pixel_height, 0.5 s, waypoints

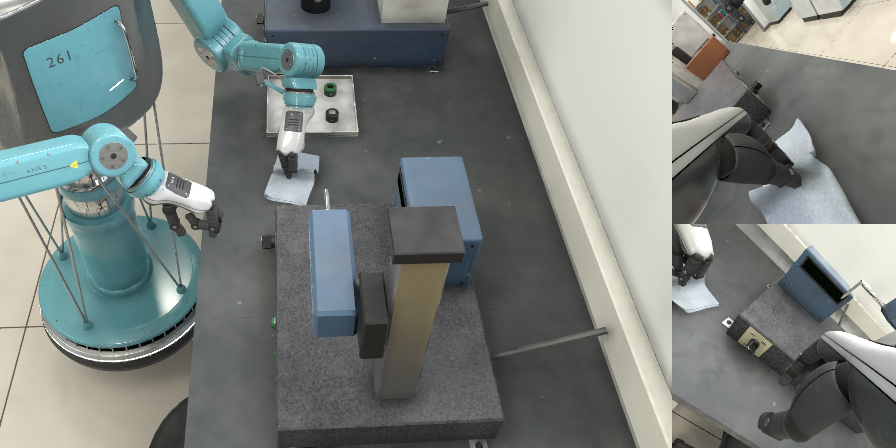R -205 907 754, 0 100 0, 100 0 -3, 23, tips 15 20 124, 15 73 125, 6 44 74. L -62 1013 1008, 0 100 1, 7 -1 100, 0, tips 15 -40 126, 16 -55 127, 6 -45 63. Camera 1035, 2 76 65, 100 -3 0

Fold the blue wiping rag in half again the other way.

R196229128500500500501t500500500i500500500m500500500 L288157054t501486496i502512496m500500500
